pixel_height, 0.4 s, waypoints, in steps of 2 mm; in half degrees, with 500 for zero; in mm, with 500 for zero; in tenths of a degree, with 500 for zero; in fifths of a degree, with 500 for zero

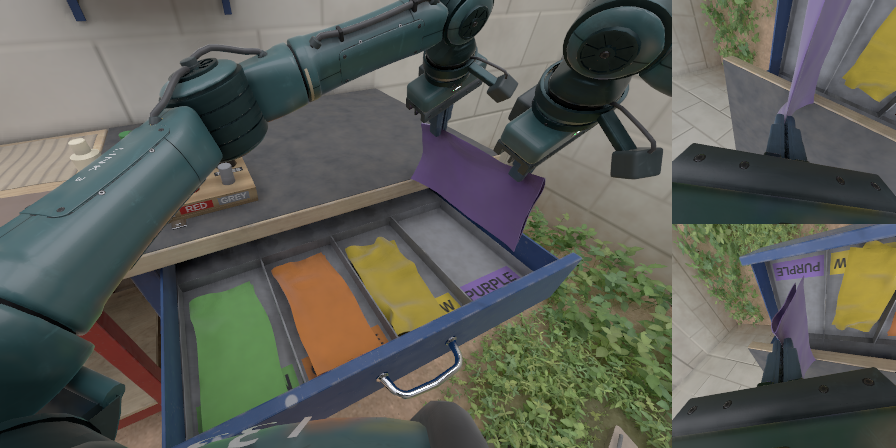R 262 208 353, 22 87 45, -82 41 -39, 2. L 188 212 511, 22 87 44, -83 41 -38, 2. Base. Head 19 41. Camera 1178, 0 66 75, 100 0 0

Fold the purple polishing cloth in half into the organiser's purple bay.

R547182472504501490498 L460138469504500489502
